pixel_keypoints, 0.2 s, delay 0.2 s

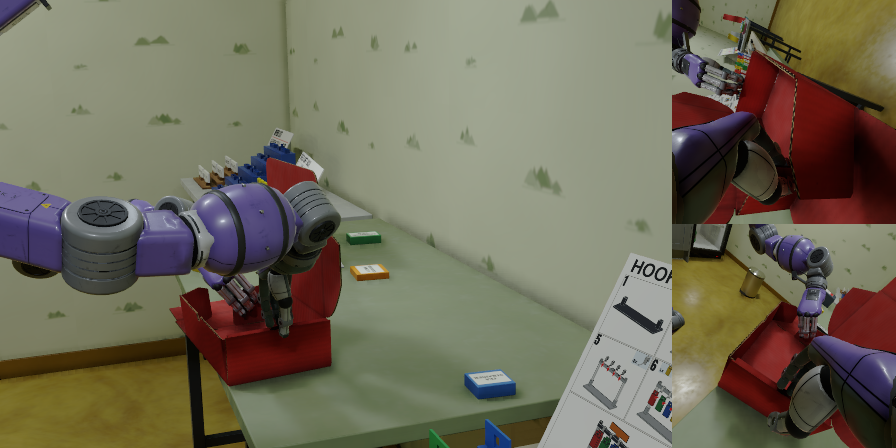R -90 155 1242, 2 97 24, -42 -21 88, 30, tips 15 24 124, 21 69 125, 4 68 124, -12 70 121. L -176 159 1509, 54 76 37, -36 -19 92, 0, tips 15 -36 124, 21 -49 125, 4 -51 123, -13 -48 121. Base. Camera 1305, -3 -98 -21

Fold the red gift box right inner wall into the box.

R440558504450677499437661502t500500501i499502502m500506503r500500500 L370556500406624500409628500t502485494i500505498m500500500r501503499
